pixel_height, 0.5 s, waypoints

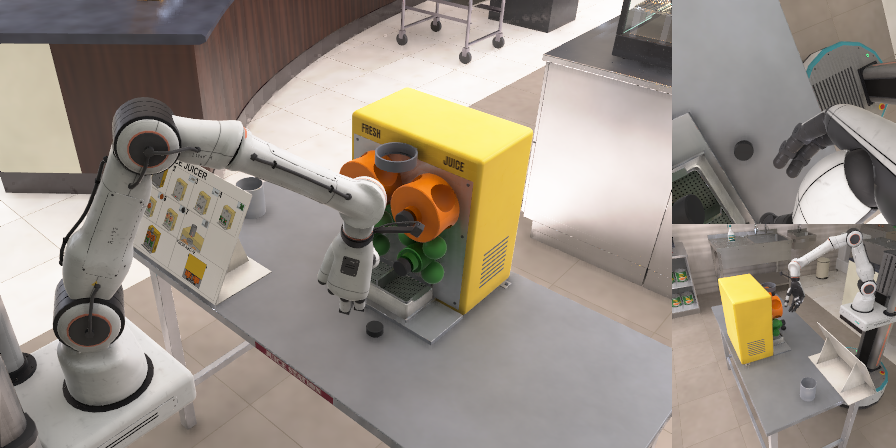R 46 945 1186, 9 65 76, -30 74 -60, 57, tips 21 27 176, 34 106 178, 9 106 178, -14 57 94, -30 55 84. Base. Camera 1135, -1 56 83, 100 1 0

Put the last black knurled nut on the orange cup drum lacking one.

R362295152470452471501t500500500i500501500m500500500r500500500l500500500 B500500500
